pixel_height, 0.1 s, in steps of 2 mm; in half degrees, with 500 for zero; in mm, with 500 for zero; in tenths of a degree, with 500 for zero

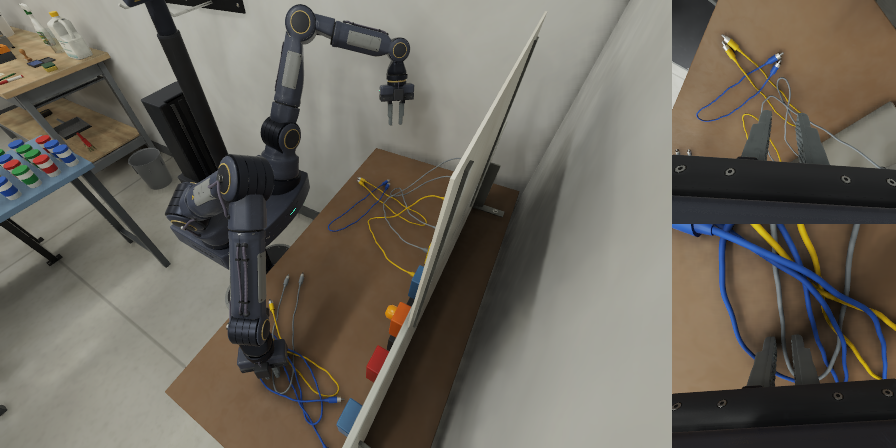R -219 839 220, 2 99 -14, 99 0 15, 15. L 177 595 989, 1 95 -30, 100 0 3, 25. Base. Camera 1652, -5 76 65, 100 6 0

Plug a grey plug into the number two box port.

R271372407500500500488 L394120529 B500500500
